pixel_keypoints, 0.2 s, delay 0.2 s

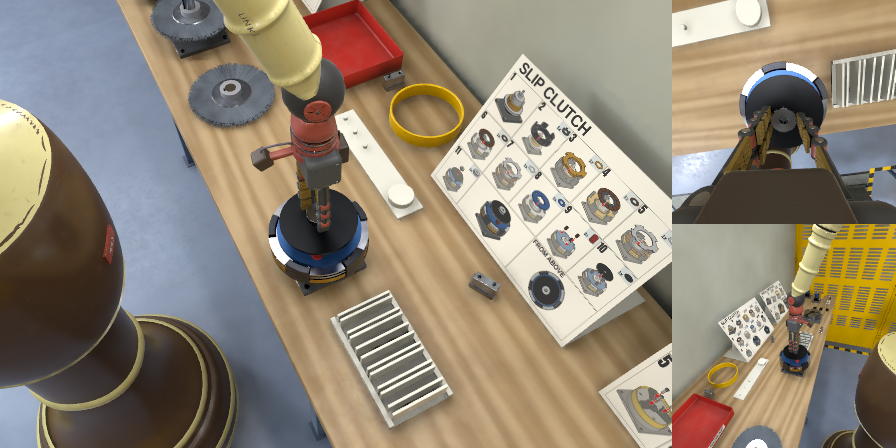R -30 -23 972, -1 54 84, 34 80 -50, 40. Base. Camera 962, 0 -54 -84

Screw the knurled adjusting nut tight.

R479412499485459498476496502 B500500500
